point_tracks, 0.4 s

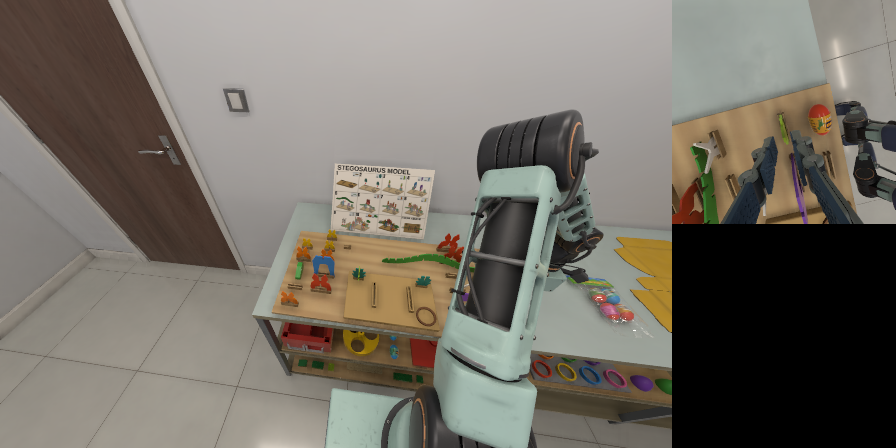R 515 225 677, 1 73 68, -14 68 -72, 22. Base. Camera 735, 0 -73 -68
0: (528.5, 274.7, 0.595)
1: (502.7, 291.3, 0.692)
2: (508.4, 304.1, 0.662)
base: (0.000, 0.000, 0.000)

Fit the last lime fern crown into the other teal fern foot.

0: (523.2, 280.1, 0.612)
1: (498.8, 295.5, 0.709)
2: (504.2, 308.1, 0.678)
